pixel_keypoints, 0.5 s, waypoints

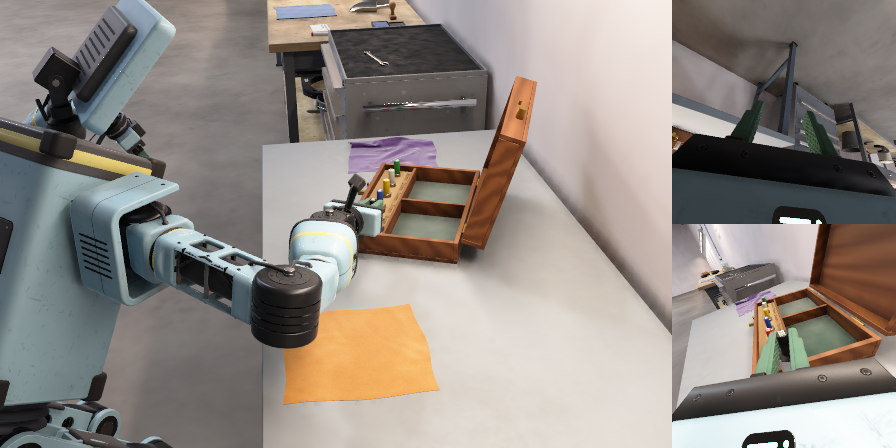R 76 -39 1499, 43 -28 86, 90 17 -40, 14. L -476 -154 1877, 46 63 63, -52 -39 76, 56. Base. Camera 794, -4 -88 -47

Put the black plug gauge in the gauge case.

R502487536521464532530466536 L285360500310402500320416500 B501500500
